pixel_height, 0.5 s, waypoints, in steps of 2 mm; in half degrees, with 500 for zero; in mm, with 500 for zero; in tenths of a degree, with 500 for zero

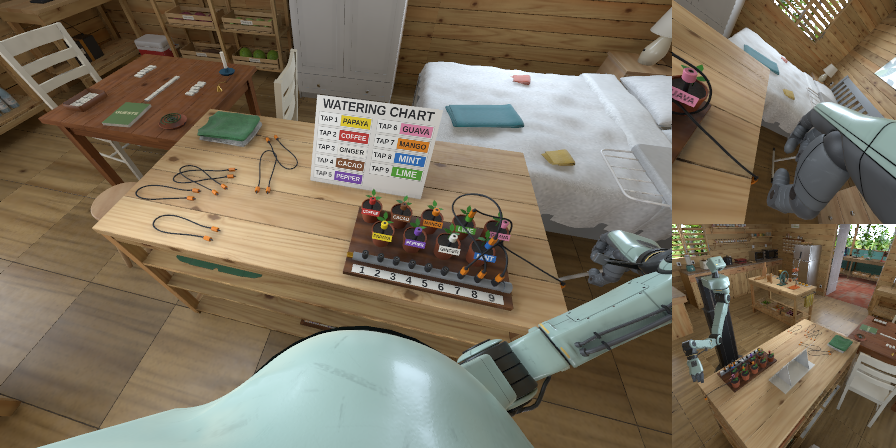R 629 588 318, 11 99 7, 51 -11 85, 15, tips 22 32 128, 23 81 131, 8 53 90, -13 48 80. Base. Camera 1548, 0 79 61, 100 0 0

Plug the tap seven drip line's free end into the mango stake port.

R592266463495464523500t500500500i500500500m500500500r500500500 B500500500
